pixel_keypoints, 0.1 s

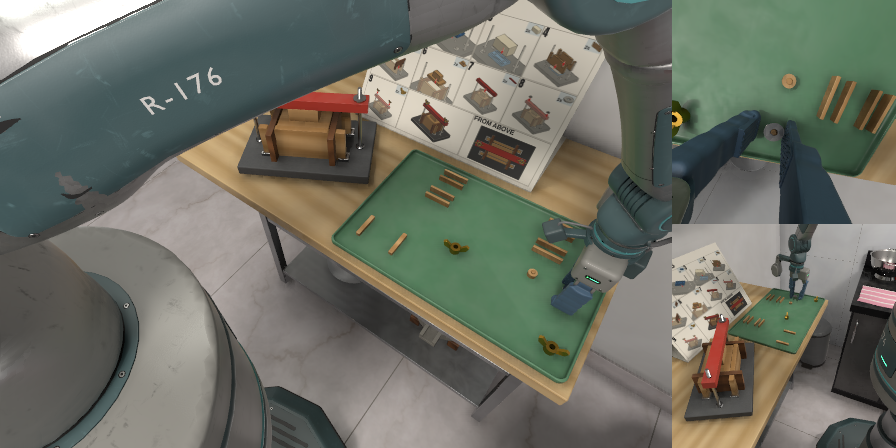R 378 98 648, 10 54 83, 61 -70 38, 30. Camera 1412, -5 -60 -80

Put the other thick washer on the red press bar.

R769534500730605502740575497
